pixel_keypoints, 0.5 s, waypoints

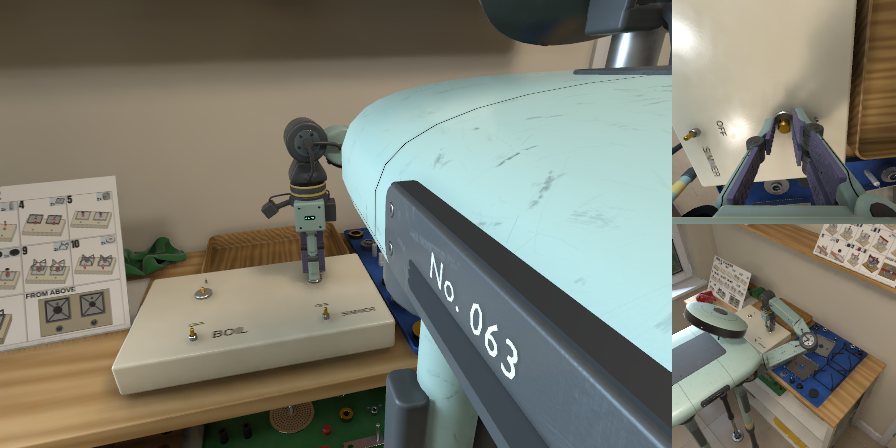R -43 84 708, 4 92 39, -8 -38 92, 22. Base. Camera 443, -4 -92 -39

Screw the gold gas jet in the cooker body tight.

R473478500486566517468561485 B500500500
